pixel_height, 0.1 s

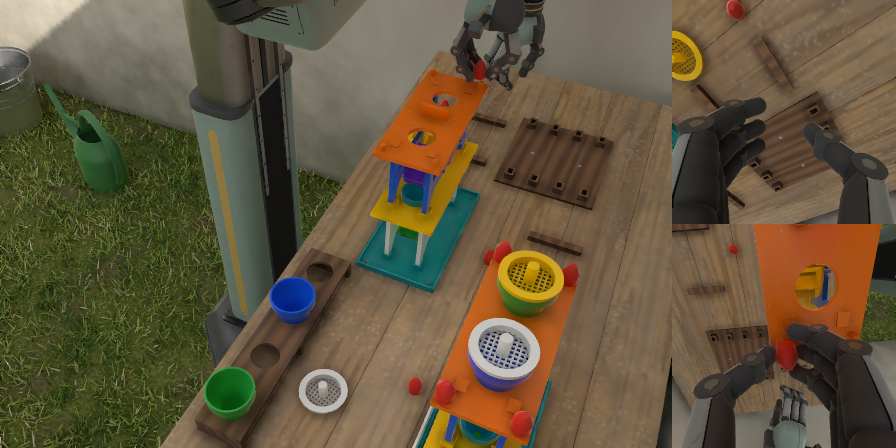R 236 632 960, -5 100 3, -90 -5 44, 17, tips 0 -16 144, 23 12 145, 0 19 147, -23 11 146. L 360 799 1191, 0 100 1, 89 0 45, 36, tips 0 28 144, 23 -26 146, 0 -26 146, -23 -26 146. Base. Camera 943, -1 72 69, 100 1 0

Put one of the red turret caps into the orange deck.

R481067310500500501485t500506498i500501500m500491497r500500500 L512073144500500500501t500501500i500500500m500500500r500501500 B500500500
